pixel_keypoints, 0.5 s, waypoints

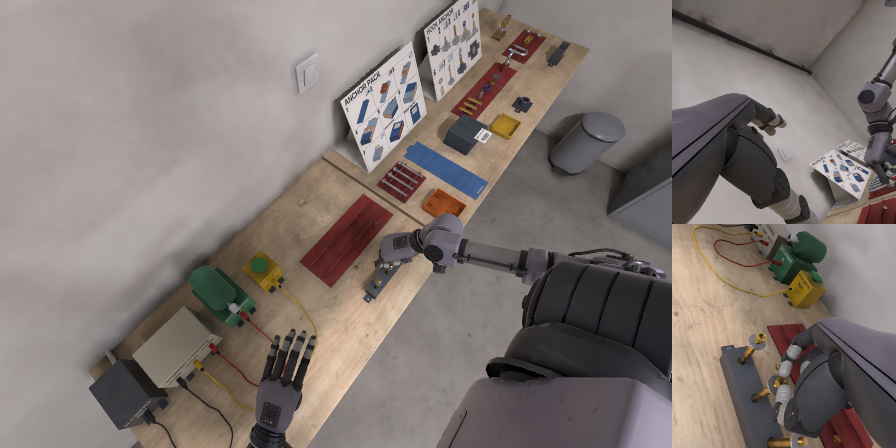R 159 121 895, 0 46 89, -100 -1 0, 2, tips 15 34 107, 22 56 109, 5 44 65, -12 42 57, -28 39 52. L -64 270 620, 28 -57 77, -13 77 62, 96, tips 15 12 123, 26 -105 124, 5 -106 125, -16 -106 122, -40 -102 103. Base. Head -52 63. Camera 1754, 0 -45 -89

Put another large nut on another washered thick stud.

R560537503555561501551558504t502503500i500495498m500500500r500500500l500500500 L444786499t500500500 B500500500
